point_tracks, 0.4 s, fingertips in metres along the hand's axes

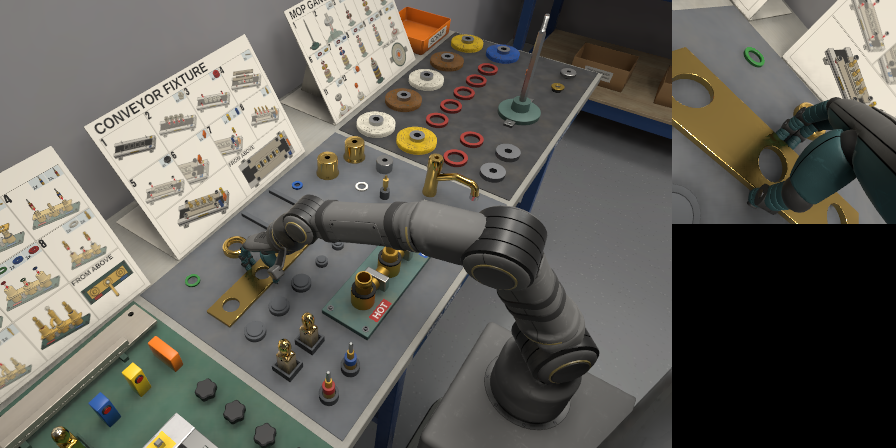R -142 91 980, -1 71 70, -82 -41 40, 50, tips 13 7 105, 20 69 105, 5 69 104. Base. Camera 779, -1 -69 -72
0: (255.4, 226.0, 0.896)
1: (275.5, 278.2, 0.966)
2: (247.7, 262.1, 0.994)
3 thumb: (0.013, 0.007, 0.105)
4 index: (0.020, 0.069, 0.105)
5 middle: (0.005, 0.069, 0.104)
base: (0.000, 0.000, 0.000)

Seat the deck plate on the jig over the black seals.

0: (256.6, 217.0, 0.880)
1: (273.6, 268.8, 0.954)
2: (251.4, 255.9, 0.975)
3 thumb: (0.016, 0.050, 0.092)
4 index: (0.019, 0.047, 0.101)
5 middle: (0.005, 0.052, 0.100)
